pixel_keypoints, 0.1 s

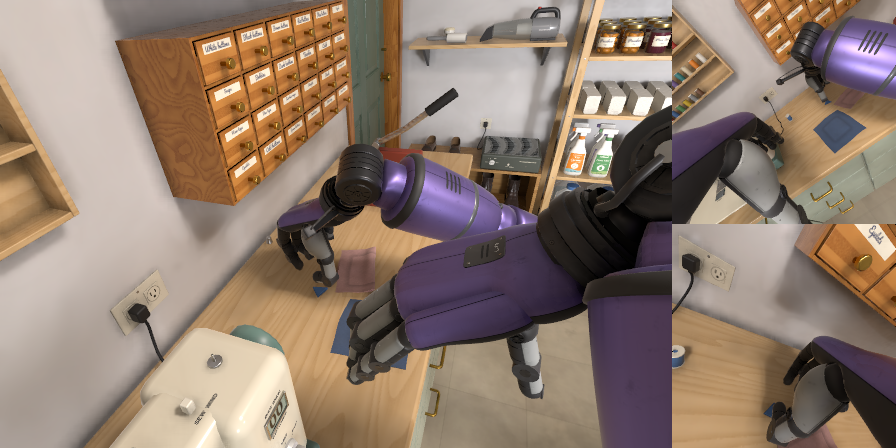R -65 121 911, 6 84 54, -71 -35 62, 24, tips 29 46 195, 29 118 198, 11 76 130, -17 70 116, -38 69 104. L 146 179 492, 8 83 56, 93 14 -35, 168, tips 26 19 216, 37 -182 218, 7 -183 219, -22 -184 213, -49 -181 180. Camera 1538, -8 -83 -56

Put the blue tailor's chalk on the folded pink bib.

R467518503479583504465570508t500500501i500500499m500500500r500500500l500500500 L618603499687732500541675500
